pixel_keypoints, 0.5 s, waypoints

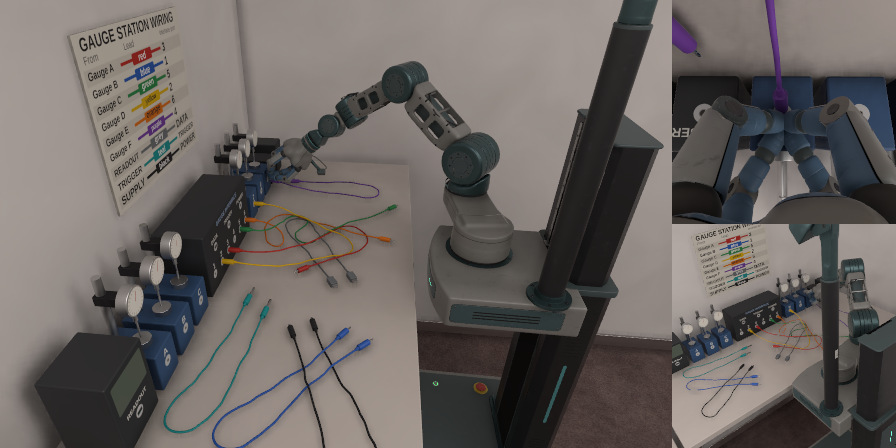R -210 -164 1506, -76 52 40, -53 -12 -84, 0, tips 0 -10 152, 10 0 153, 0 9 152, -9 0 152. Base. Camera 1566, 0 -85 -52

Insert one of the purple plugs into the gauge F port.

R460393501434425498432424503t500511496i480500489m500483490r517500490 B500500499
